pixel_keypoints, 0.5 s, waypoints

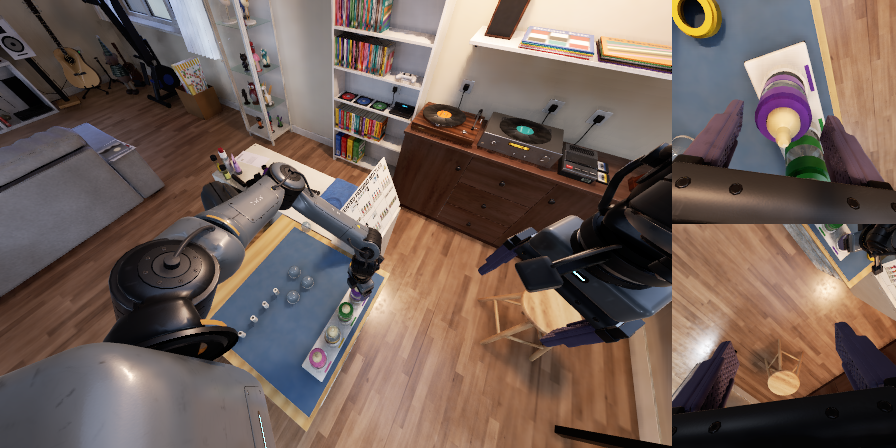R 253 102 307, 0 58 81, -42 -74 53, 94. L 85 243 852, 0 58 81, 48 71 -51, 76. Base. Camera 1734, 0 -58 -81

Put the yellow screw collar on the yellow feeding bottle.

R766549502 L525561447530598453516565456 B500500500
